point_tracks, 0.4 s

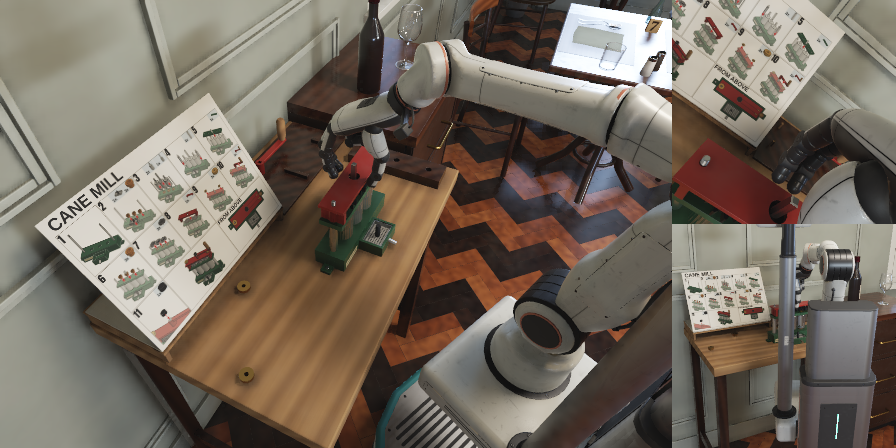R 36 -106 940, -1 68 74, -90 -34 29, 60, tips 21 25 177, 34 106 178, 9 107 178, -15 60 80, -31 59 73. Camera 792, 0 -69 -73
0: (355.0, 124.2, 0.851)
1: (369.9, 178.0, 0.928)
2: (335.2, 166.4, 0.951)
3: (0.021, 0.025, 0.177)
4: (0.034, 0.106, 0.178)
5: (0.009, 0.107, 0.178)
6: (-0.015, 0.060, 0.080)
7: (-0.031, 0.059, 0.073)

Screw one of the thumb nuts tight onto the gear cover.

0: (337.7, 117.8, 0.815)
1: (354.3, 178.1, 0.884)
2: (320.0, 159.4, 0.922)
3: (0.021, 0.021, 0.177)
4: (0.034, 0.111, 0.178)
5: (0.009, 0.112, 0.178)
6: (-0.014, 0.057, 0.089)
7: (-0.030, 0.056, 0.080)
